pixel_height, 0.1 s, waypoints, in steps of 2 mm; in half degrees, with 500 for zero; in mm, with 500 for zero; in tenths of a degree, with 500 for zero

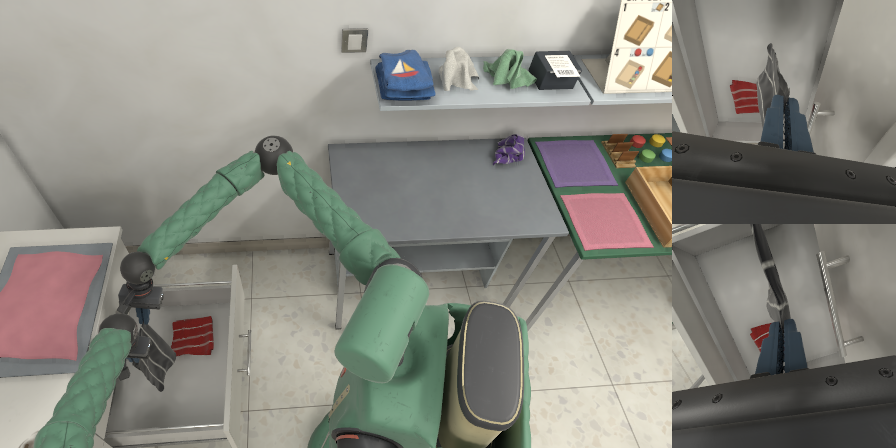R -525 1346 666, -12 96 -25, -99 -12 2, 4. L -524 1346 547, -12 99 8, -99 -12 2, 4. Base. Camera 2120, 2 79 61, 100 -3 0

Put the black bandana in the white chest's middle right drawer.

R144321373498495501501 L136359373499495502497 B500500501
